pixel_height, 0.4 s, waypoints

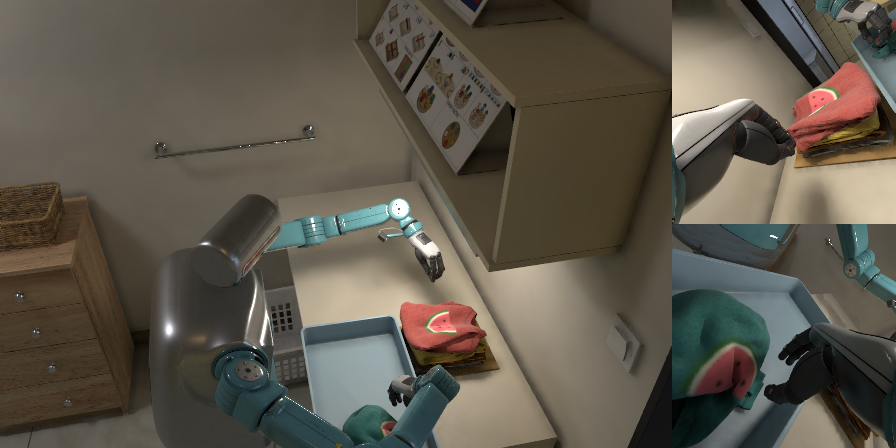R 130 1303 957, 0 100 0, -51 0 86, 46, tips 15 18 125, 21 78 125, 4 80 125. L 250 1230 1372, 21 94 -26, -60 34 73, 0, tips 15 -45 123, 21 -51 125, 4 -48 124. Base. Camera 1378, -2 60 80, 100 3 0

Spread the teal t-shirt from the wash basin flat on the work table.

R402416047500493500493t500505500i500496500m500498500 Lt503484493i498512494m500504498
